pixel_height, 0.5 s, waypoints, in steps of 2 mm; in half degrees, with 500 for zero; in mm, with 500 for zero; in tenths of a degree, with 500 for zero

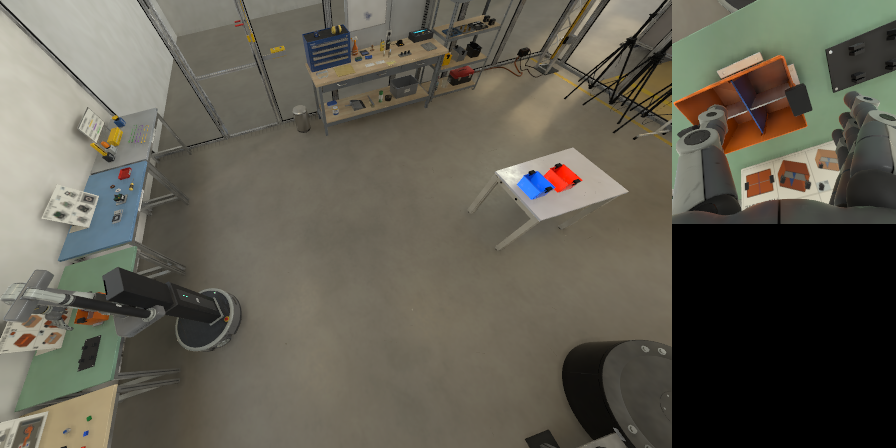R -2110 1614 244, 1 100 -5, -13 -5 -99, 152, tips 0 -90 176, 30 87 178, 0 89 178, -30 87 178. Base. Camera 2584, -8 86 50, 100 9 0

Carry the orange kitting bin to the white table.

R078310479503566499500t500497499i500504500m500501500r500504500
